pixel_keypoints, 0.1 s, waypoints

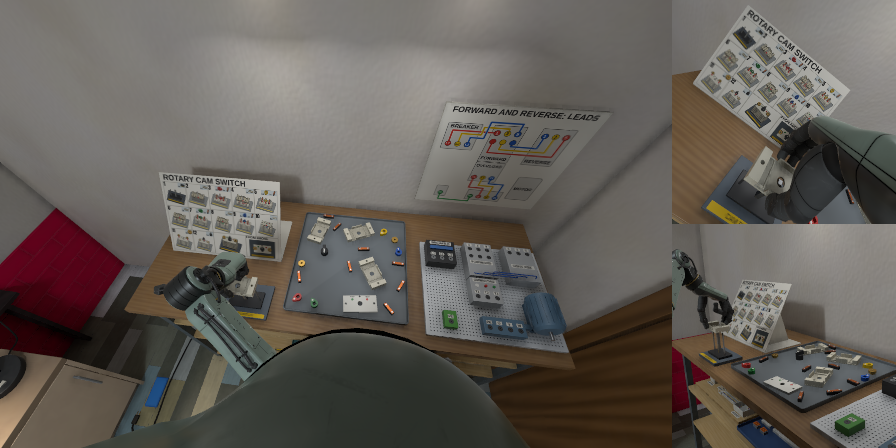R -305 174 821, 0 61 79, 12 -78 61, 51, tips 20 20 149, 31 90 150, 8 90 150, -14 52 67. Base. Camera 884, 0 -61 -79

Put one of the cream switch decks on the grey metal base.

R384555502394598507400572497t501516498i499493499m500492497r500499500 B501500500
